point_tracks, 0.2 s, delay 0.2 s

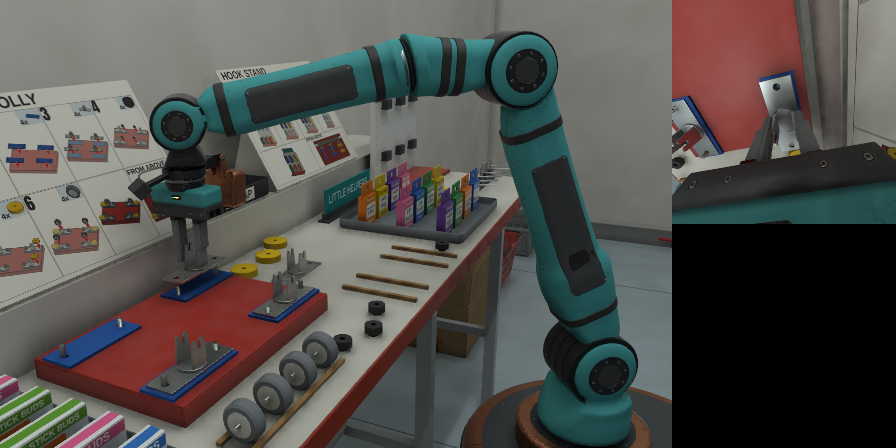R -242 53 1042, 2 95 30, -89 -12 44, 29. Base. Camera 447, -2 -95 -30
0: (184.6, 184.9, 1.006)
1: (202.7, 256.4, 1.032)
2: (179.9, 252.2, 1.053)
base: (0.000, 0.000, 0.000)

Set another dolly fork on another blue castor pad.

0: (184.8, 185.6, 1.009)
1: (200.1, 256.3, 1.037)
2: (182.9, 253.2, 1.053)
